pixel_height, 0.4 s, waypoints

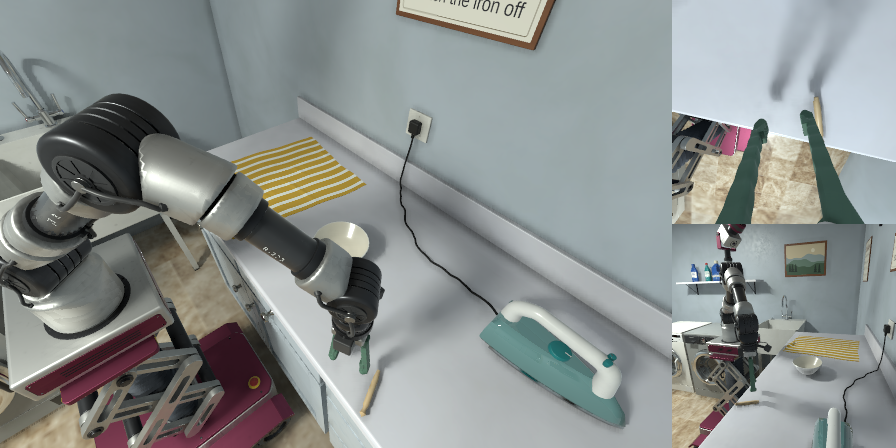R 28 653 251, 0 100 1, 91 0 -42, 51. Camera 707, 0 71 70, 100 0 0

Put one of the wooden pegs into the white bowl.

R372383045501501500500
